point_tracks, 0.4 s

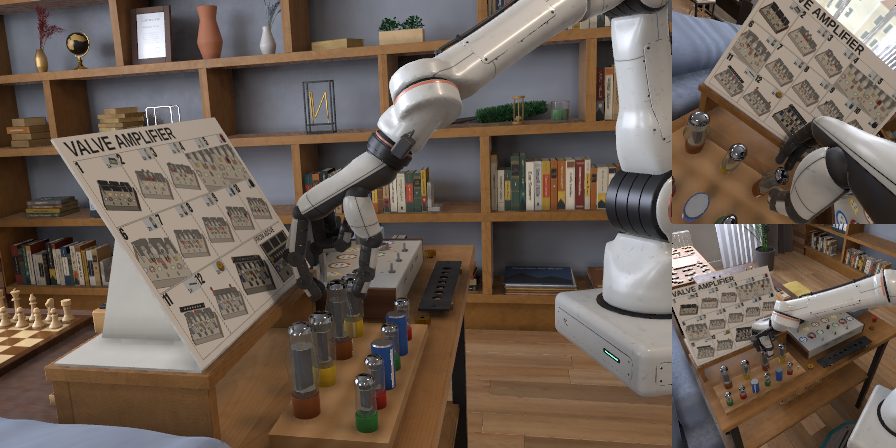R 1 88 950, 6 98 20, -97 1 25, 42, tips 21 35 176, 34 98 178, 9 98 178, -14 57 94, -30 55 84. Base. Camera 1178, -6 -98 -20
0: (330.4, 201.6, 0.926)
1: (357.0, 284.5, 0.942)
2: (315.2, 284.0, 0.958)
3: (0.021, 0.035, 0.176)
4: (0.034, 0.098, 0.178)
5: (0.009, 0.098, 0.178)
6: (-0.014, 0.057, 0.094)
7: (-0.030, 0.055, 0.084)
base: (0.000, 0.000, 0.000)

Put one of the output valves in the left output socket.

0: (330.7, 202.0, 0.927)
1: (354.0, 284.8, 0.944)
2: (318.2, 284.3, 0.957)
3: (0.021, 0.039, 0.176)
4: (0.034, 0.093, 0.178)
5: (0.008, 0.093, 0.178)
7: (-0.029, 0.055, 0.084)
